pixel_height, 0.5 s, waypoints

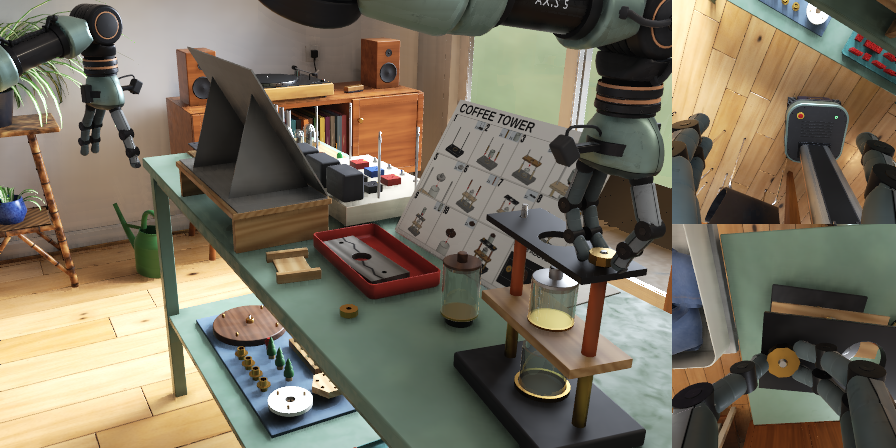R 281 283 663, 0 100 1, -44 -1 90, 19, tips 0 -21 145, 12 16 146, -12 14 146. L -425 332 1253, 0 100 0, 77 0 -64, 126, tips 0 75 145, 12 -74 147, -12 -74 147. Base. Camera 525, 0 36 93, 100 0 0

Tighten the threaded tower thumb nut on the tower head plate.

R602249243499543500485t500520492i500486494m500487494 L110152193500500500500 B500500500
